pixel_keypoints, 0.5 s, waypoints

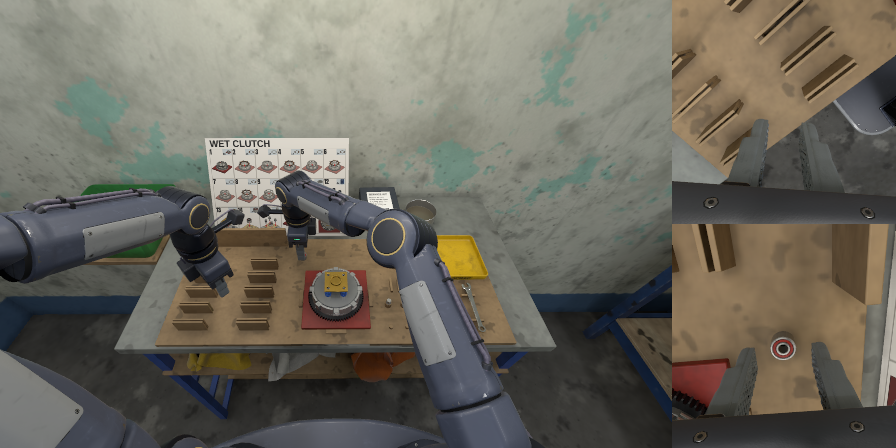R -97 72 863, 0 70 72, 0 -72 70, 42. L -252 133 648, 0 70 72, 71 51 -49, 24. Base. Camera 722, 0 -70 -72

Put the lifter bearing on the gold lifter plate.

R463500517466556516467531515 L365538501388600500378582500 B500500500
